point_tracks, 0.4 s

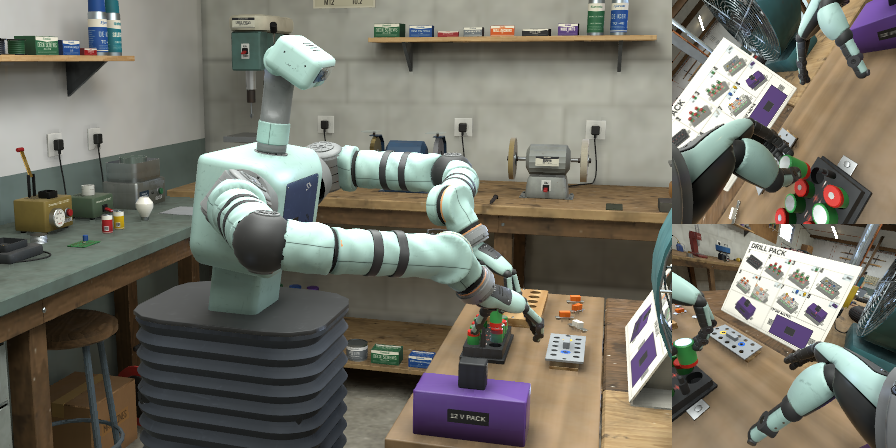R 283 179 1463, 7 76 65, 99 2 -14, 81, tips 13 -10 103, 18 89 104, 3 90 105. L 290 149 1600, 1 98 21, -86 -10 50, 15, tips 13 -26 104, 18 -53 105, 3 -55 105. Base. Camera 542, 0 -98 -18
0: (508.5, 278.6, 1.385)
1: (474.0, 329.0, 1.470)
2: (535.5, 331.5, 1.456)
3: (0.013, -0.010, 0.103)
4: (0.018, 0.089, 0.104)
5: (0.003, 0.090, 0.105)
10: (496.1, 240.8, 1.575)
11: (485.3, 303.6, 1.609)
12: (503.5, 306.3, 1.592)
13: (0.013, -0.026, 0.104)
14: (0.018, -0.053, 0.105)
15: (0.003, -0.055, 0.105)
base: (0.000, 0.000, 0.000)

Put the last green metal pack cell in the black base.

0: (508.5, 278.5, 1.385)
1: (474.1, 328.9, 1.470)
2: (535.5, 331.4, 1.456)
10: (495.7, 244.0, 1.576)
11: (488.9, 307.3, 1.606)
12: (499.4, 308.9, 1.596)
13: (0.014, -0.037, 0.100)
14: (0.018, -0.047, 0.103)
15: (0.004, -0.050, 0.103)
